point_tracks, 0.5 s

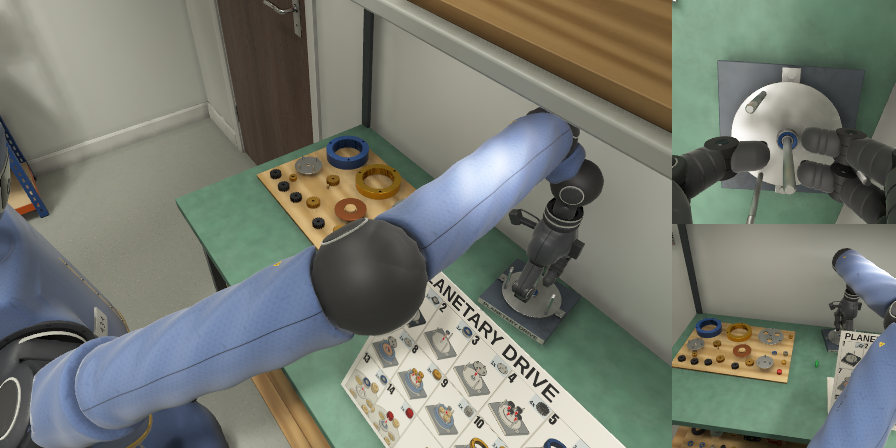R 387 120 981, 3 71 71, 71 -51 48, 23, tips 0 -23 159, 15 23 161, -15 22 160. Base. Camera 844, -2 -71 -71
0: (550.2, 242.8, 0.896)
1: (527.4, 290.8, 0.971)
2: (538.8, 278.3, 0.991)
3: (0.000, -0.023, 0.159)
4: (0.015, 0.023, 0.161)
5: (-0.015, 0.022, 0.160)
base: (0.000, 0.000, 0.000)

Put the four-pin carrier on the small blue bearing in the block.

0: (556.3, 227.3, 0.869)
1: (532.5, 277.8, 0.944)
2: (543.9, 265.4, 0.964)
4: (0.015, 0.022, 0.160)
5: (-0.015, 0.022, 0.161)
